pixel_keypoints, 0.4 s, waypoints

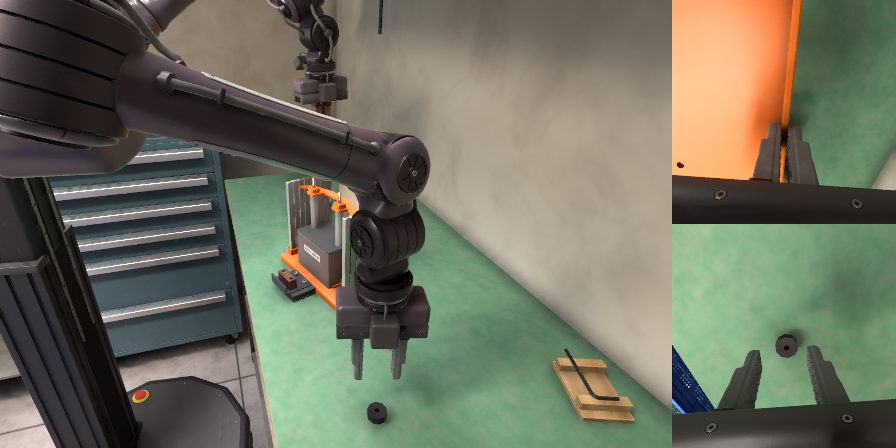R 55 194 553, 0 89 47, 100 -1 2, 40. L -31 -209 941, 2 88 47, 88 -24 41, 5. Base. Camera 1329, 0 -89 -46

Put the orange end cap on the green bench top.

R532486581510600567547594577 L459292599466366592459367596 B500500500
